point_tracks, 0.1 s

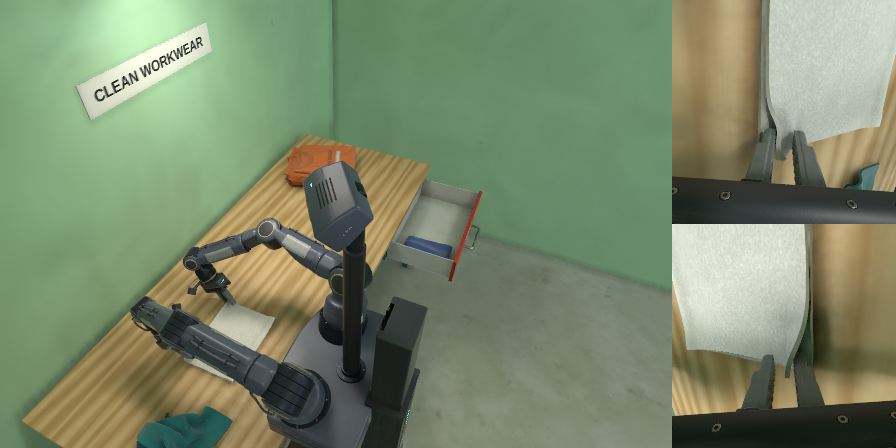R -407 299 1678, 49 77 41, -76 15 63, 18. L -515 451 1516, 49 77 41, 76 -15 -63, 17. Base. Camera 2184, -1 -73 -68
0: (210.6, 278.2, 1.630)
1: (232.3, 300.6, 1.666)
2: (226.3, 301.0, 1.690)
10: (164.5, 329.8, 1.466)
11: (189.8, 353.0, 1.504)
12: (184.0, 352.6, 1.527)
base: (0.000, 0.000, 0.000)

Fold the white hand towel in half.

0: (210.4, 277.5, 1.626)
1: (232.2, 300.0, 1.664)
2: (225.3, 300.2, 1.690)
10: (164.7, 329.1, 1.464)
11: (190.1, 352.6, 1.502)
12: (183.1, 352.0, 1.528)
